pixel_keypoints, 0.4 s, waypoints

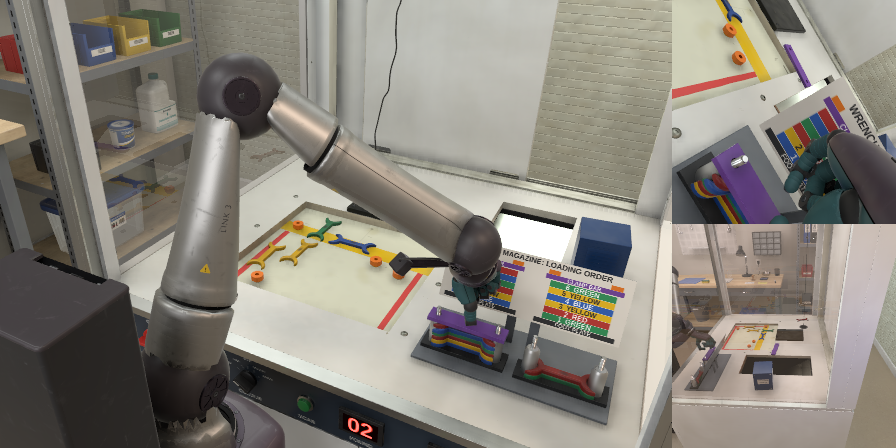R 222 146 970, 21 85 49, 14 -52 84, 11, tips 18 29 107, 17 66 108, 6 43 74, -10 40 66, -21 39 59. Base. Camera 693, 1 -87 -49

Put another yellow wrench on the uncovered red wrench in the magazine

R540513586554600589548583590t500500500i500500500m500500500r500500500l500500500 B500500500
